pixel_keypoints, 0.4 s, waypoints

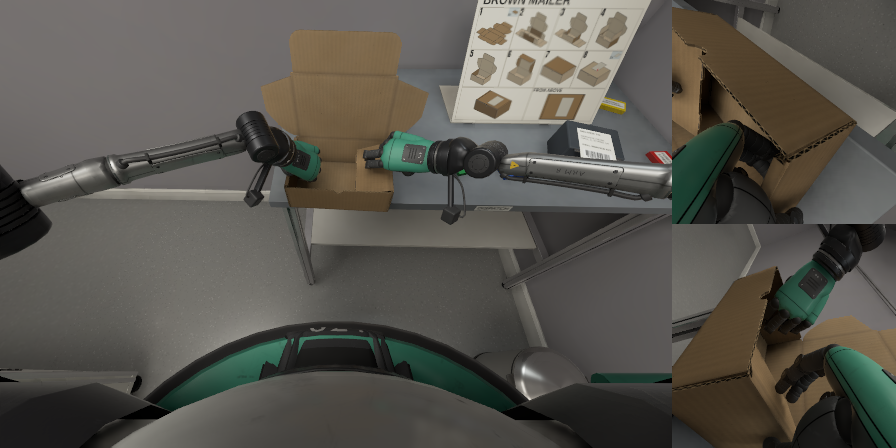R 109 -135 586, -17 -12 98, -96 -19 -19, 40, tips 13 20 123, 22 77 125, 6 74 124, -10 40 62, -21 40 56. L -98 -133 634, -31 -16 94, -91 -24 -34, 16, tips 12 -25 123, 24 -57 125, 6 -53 124, -10 -41 62, -22 -40 56. Base. Head 0 57. Camera 514, 0 -50 -87

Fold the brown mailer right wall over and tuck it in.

R558406521559421513531415527t500499500i501502500m500501500r500500499l500500500 L470423521457422521464426513t503495500i500502500m501500500r500500500l500500500 B500500500
